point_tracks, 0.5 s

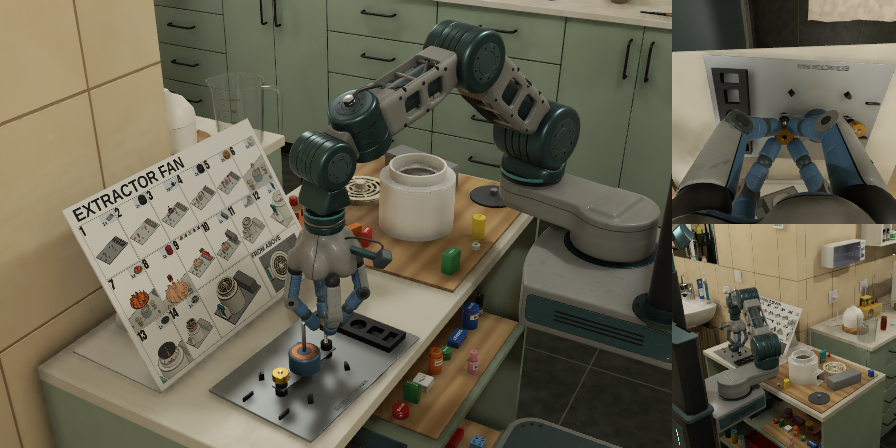R -13 143 1252, 2 88 48, -98 11 -18, 18, tips 0 -18 157, 19 0 157, 0 19 157, -19 0 157. Base. Camera 797, -1 -88 -47
0: (324.4, 248.6, 1.195)
1: (338.6, 315.4, 1.256)
2: (313.8, 318.8, 1.249)
3: (0.000, -0.018, 0.157)
4: (0.019, 0.000, 0.157)
5: (0.000, 0.019, 0.157)
6: (-0.019, 0.000, 0.157)
base: (0.000, 0.000, 0.000)

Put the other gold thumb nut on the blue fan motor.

0: (324.9, 254.0, 1.198)
1: (334.4, 321.0, 1.257)
2: (319.0, 323.1, 1.253)
3: (0.000, -0.009, 0.152)
4: (0.002, 0.000, 0.149)
5: (0.000, 0.002, 0.148)
6: (-0.002, 0.000, 0.148)
